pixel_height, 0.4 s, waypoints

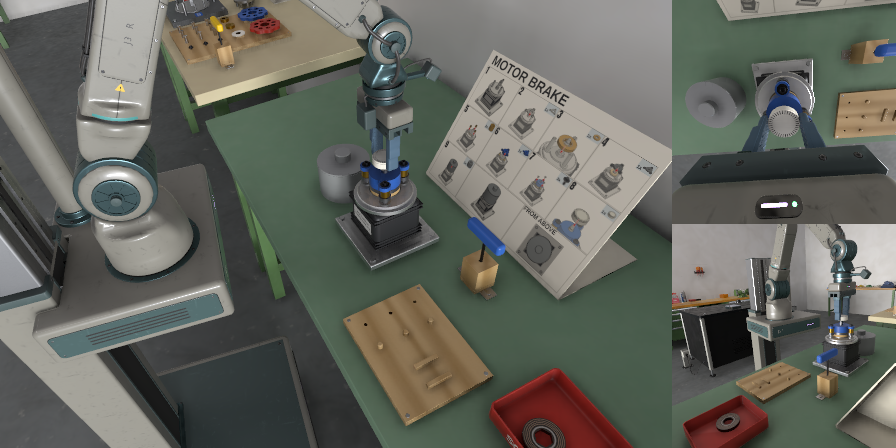R 45 540 725, 0 100 0, 44 0 -90, 43. Base. Camera 737, -6 70 72, 100 8 0

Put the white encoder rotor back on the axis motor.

R384156193500501500490 B500500500
